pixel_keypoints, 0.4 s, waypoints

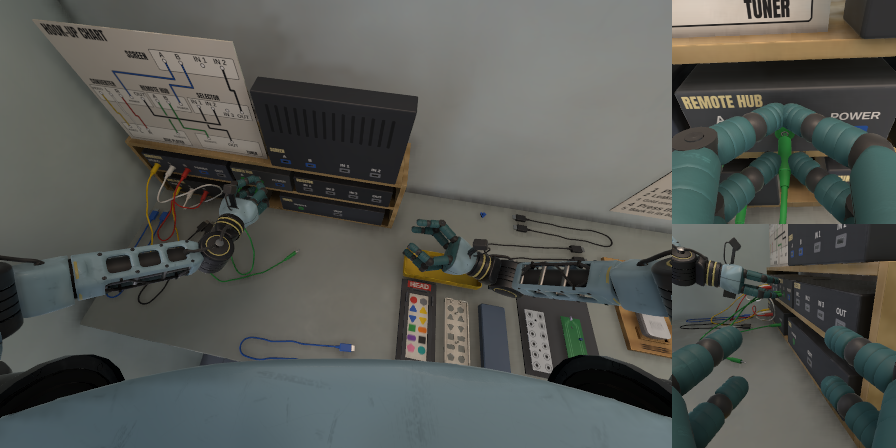R 186 34 642, -91 -40 13, 41 -79 45, 50, tips 19 -33 131, 19 33 131, -19 33 131, -19 -33 131. L -206 -98 705, 18 -71 69, 98 20 -6, 0, tips 19 4 129, 19 -5 130, -19 -9 131, -19 10 131. Base. Head 0 60. Camera 1519, 0 -49 -87

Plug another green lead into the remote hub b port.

R627552500574541498582501503t500501500i500500500m500501500r500500500 L400487503424440503416438503t500478486i500533474m500536473r500464473 B500500500
